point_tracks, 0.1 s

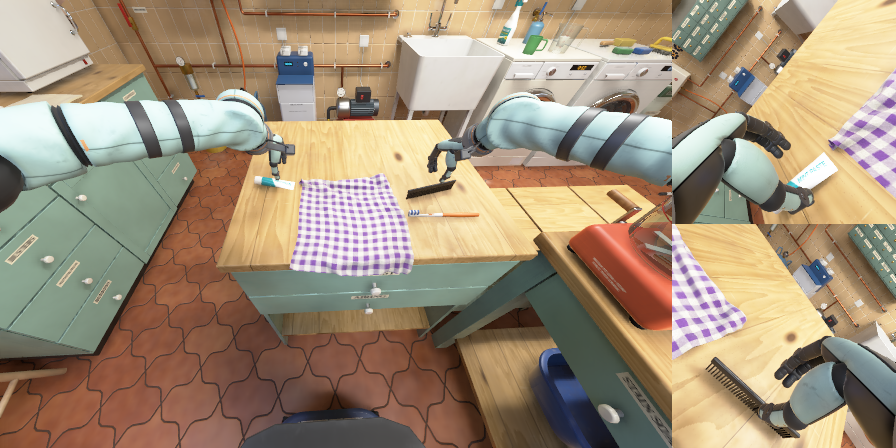R 259 -129 571, -1 65 76, -29 -73 61, 30, tips 13 18 105, 18 60 105, 4 61 105. L -143 -143 568, -1 59 81, -5 81 -59, 47, tips 12 -9 104, 18 -69 105, 4 -69 106. Base. Head -3 34. Camera 1245, 1 -65 -76
0: (456.7, 126.7, 0.479)
1: (442.5, 178.5, 0.556)
2: (431.2, 166.9, 0.586)
3: (0.013, 0.018, 0.105)
4: (0.018, 0.060, 0.105)
5: (0.004, 0.061, 0.105)
10: (267.5, 121.4, 0.471)
11: (276.0, 175.6, 0.549)
12: (281.2, 158.2, 0.588)
13: (0.012, -0.009, 0.104)
14: (0.018, -0.069, 0.105)
15: (0.004, -0.069, 0.106)
base: (0.000, 0.000, 0.000)
head: (-0.052, 0.600)

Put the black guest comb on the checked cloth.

0: (454.8, 131.6, 0.489)
1: (441.0, 181.8, 0.566)
2: (430.1, 170.3, 0.596)
5: (0.004, 0.060, 0.105)
10: (267.6, 121.5, 0.472)
11: (276.1, 175.7, 0.549)
12: (281.3, 158.2, 0.589)
15: (0.004, -0.068, 0.106)
head: (-0.052, 0.602)
